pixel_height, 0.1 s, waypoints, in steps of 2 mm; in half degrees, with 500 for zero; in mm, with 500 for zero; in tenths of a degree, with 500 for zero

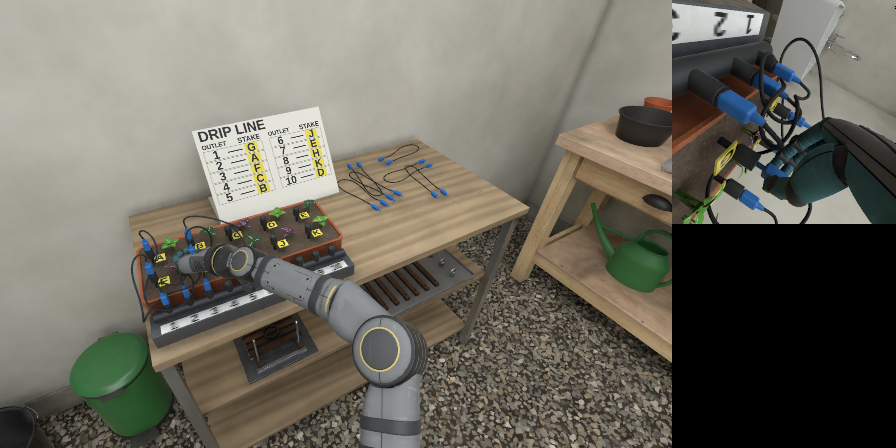R -326 562 590, -38 35 86, -91 0 -41, 7, tips 14 29 104, 19 49 106, 4 49 105. Base. Camera 1544, 0 63 78, 100 0 0

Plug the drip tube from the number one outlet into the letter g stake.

R192253490500500500493t504516494i498488496m499495497 B499501500
